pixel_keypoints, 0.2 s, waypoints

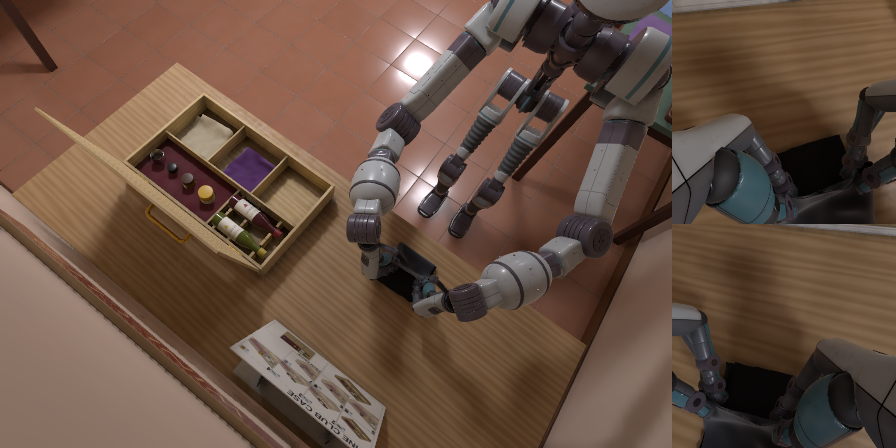R 182 129 1397, 67 5 74, -48 79 38, 0, tips 19 46 154, 31 62 155, 6 62 154. L 266 189 1377, -1 -44 90, 48 -79 -38, 0, tips 21 -47 154, 30 -64 155, 6 -61 155. Base. Camera 2197, 8 -40 -91

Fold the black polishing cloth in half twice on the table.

R531565503556557500552567503t503517495i499490497m500497499 L588627504583588502579594503t501484495i499509496m500504498 B500500500
